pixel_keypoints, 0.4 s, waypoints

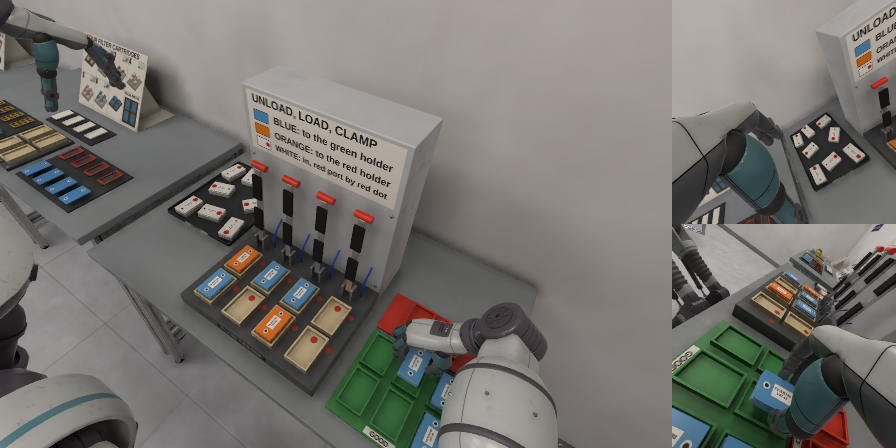R 180 307 781, -6 70 71, -83 -43 35, 45, tips 22 25 153, 30 89 155, 6 90 155. L -535 -283 743, -6 71 71, -54 57 -62, 119, tips 21 14 152, 30 -130 154, 6 -130 154. Base. Camera 795, 6 -71 -70

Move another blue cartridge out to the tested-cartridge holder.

R591670515589718516569699509t502517497i500488498m500494499 L222209501 B500500500
